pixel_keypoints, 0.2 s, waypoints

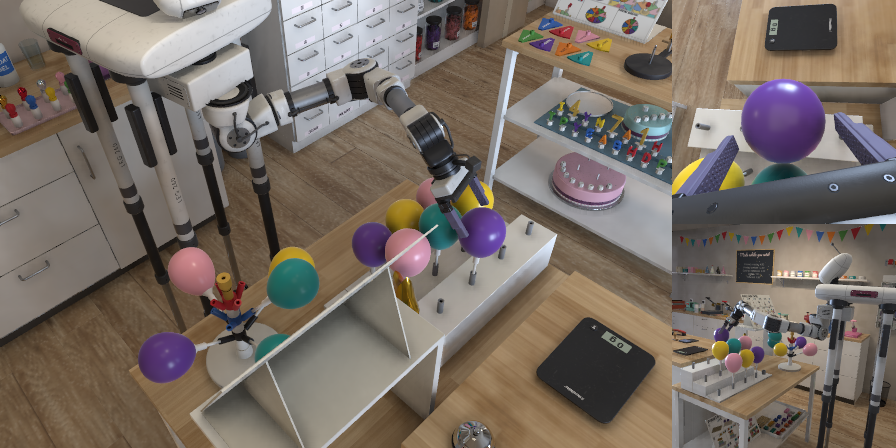R 307 -18 1283, 53 79 32, -53 60 -60, 110. Base. Camera 2004, -5 -71 -70

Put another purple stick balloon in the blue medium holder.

R614433505649472505627523505 B500500500
